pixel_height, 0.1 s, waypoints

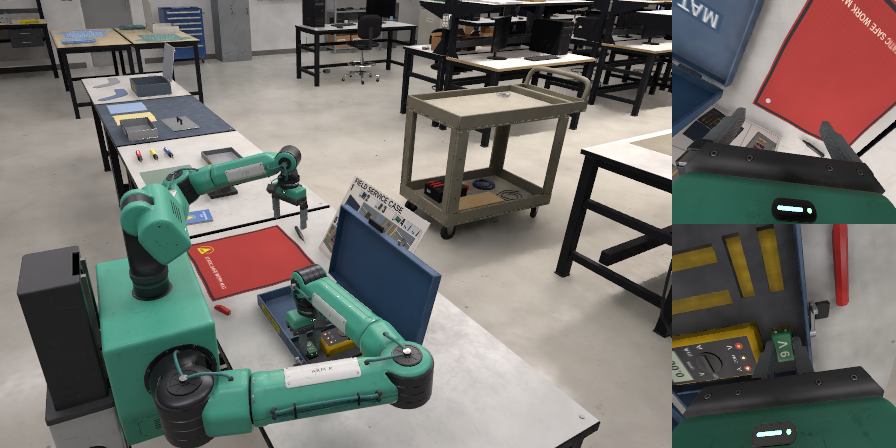R -54 905 1030, 0 100 -1, -87 0 -49, 25. L -138 752 1466, 0 100 0, -76 0 64, 110. Base. Camera 942, 1 46 89, 100 -2 0

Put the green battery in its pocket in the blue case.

R309348031500499500497 L289219190500500500500
